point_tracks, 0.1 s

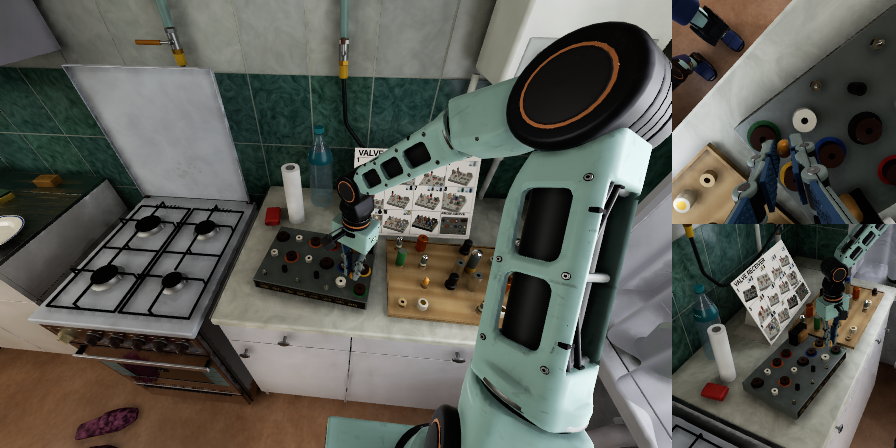R 44 125 728, 0 72 69, -82 -40 42, 14. Base. Camera 711, 0 -72 -69
0: (353.6, 239.1, 0.645)
1: (356.9, 272.5, 0.721)
2: (346.3, 266.6, 0.735)
base: (0.000, 0.000, 0.000)

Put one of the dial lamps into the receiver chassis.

0: (331.5, 233.8, 0.652)
1: (336.9, 265.7, 0.732)
2: (326.9, 263.3, 0.738)
